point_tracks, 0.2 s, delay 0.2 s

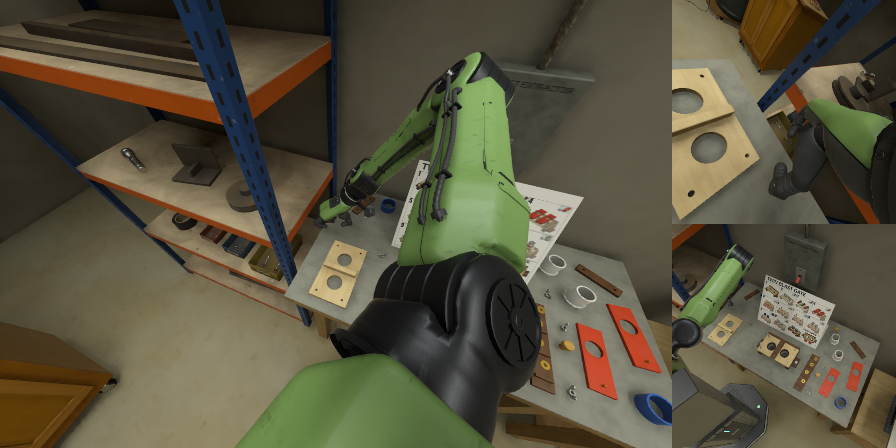R -4 10 760, 9 52 85, -99 11 4, 27, tips 16 18 107, 16 76 107, 7 44 74, -10 40 66. Base. Head -49 52. Camera 684, 0 -62 -78
0: (329.7, 204.7, 0.658)
1: (340.7, 225.2, 0.759)
2: (326.6, 226.7, 0.761)
3: (0.016, 0.018, 0.107)
4: (0.016, 0.076, 0.107)
5: (0.007, 0.044, 0.074)
6: (-0.010, 0.040, 0.066)
base: (0.000, 0.000, 0.000)
head: (-0.849, 0.900)

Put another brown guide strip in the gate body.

0: (336.8, 193.5, 0.693)
1: (348.2, 214.2, 0.792)
2: (334.7, 213.2, 0.802)
5: (0.007, 0.043, 0.073)
